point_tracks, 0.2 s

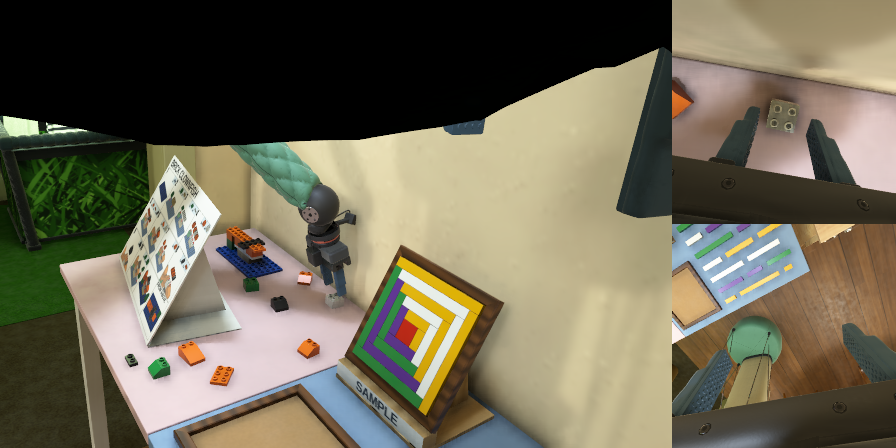R 90 -37 252, -7 92 38, 35 38 -86, 110. L -3 138 1303, 16 85 49, 52 35 -78, 48. Base. Camera 672, 6 -92 -38
0: (607.5, -188.1, 0.206)
1: (460.2, 107.8, 0.307)
2: (665.6, 184.9, 0.196)
10: (324.8, 239.4, 1.244)
11: (341.5, 290.3, 1.277)
12: (326.1, 277.3, 1.330)
base: (0.000, 0.000, 0.000)

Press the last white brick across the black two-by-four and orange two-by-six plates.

0: (608.5, -187.1, 0.207)
1: (460.9, 108.4, 0.307)
2: (666.6, 185.7, 0.196)
10: (324.7, 239.5, 1.244)
11: (341.4, 290.3, 1.278)
12: (326.0, 277.4, 1.330)
